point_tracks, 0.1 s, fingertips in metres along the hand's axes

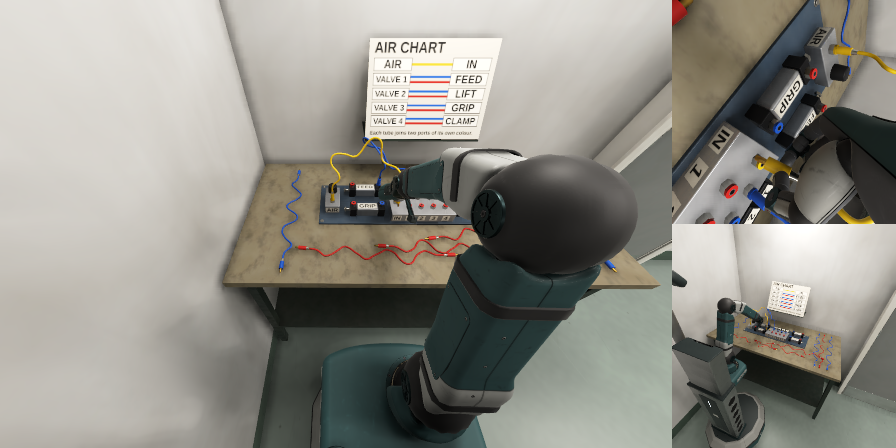R 217 -92 769, 61 3 79, -78 -14 61, 0, tips 17 36 106, 18 57 108, 6 45 63. Base. Head 0 49. Camera 1473, 0 -66 -75
0: (382.9, 191.2, 0.674)
1: (401.1, 196.5, 0.763)
2: (395.6, 196.1, 0.775)
3 thumb: (0.017, 0.036, 0.106)
4 index: (0.018, 0.057, 0.108)
5 middle: (0.006, 0.045, 0.063)
base: (0.000, 0.000, 0.000)
head: (-0.007, 0.849)

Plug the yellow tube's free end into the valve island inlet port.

0: (382.9, 189.4, 0.686)
1: (400.4, 190.7, 0.775)
2: (395.2, 188.8, 0.786)
3 thumb: (0.021, 0.056, 0.093)
4 index: (0.023, 0.037, 0.093)
head: (-0.008, 0.849)
